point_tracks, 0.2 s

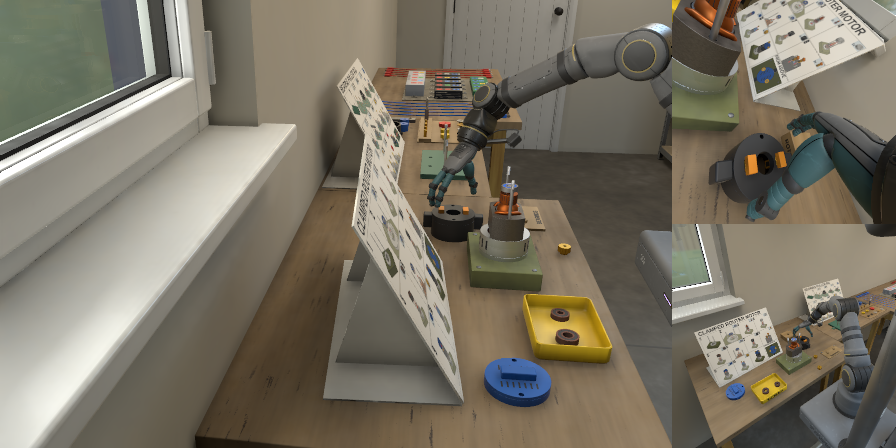R 252 -55 1334, 1 92 40, -80 25 -54, 81, tips 13 -18 99, 18 96 100, 3 97 101. Base. Camera 575, -1 -91 -40
0: (457.8, 142.3, 1.285)
1: (470.3, 191.8, 1.361)
2: (437.0, 202.5, 1.306)
3: (0.013, -0.018, 0.099)
4: (0.018, 0.096, 0.100)
5: (0.003, 0.097, 0.101)
base: (0.000, 0.000, 0.000)

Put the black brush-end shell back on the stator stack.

0: (457.4, 146.9, 1.289)
1: (469.8, 196.0, 1.365)
2: (436.6, 206.8, 1.311)
4: (0.018, 0.096, 0.099)
5: (0.004, 0.097, 0.101)
base: (0.000, 0.000, -0.001)
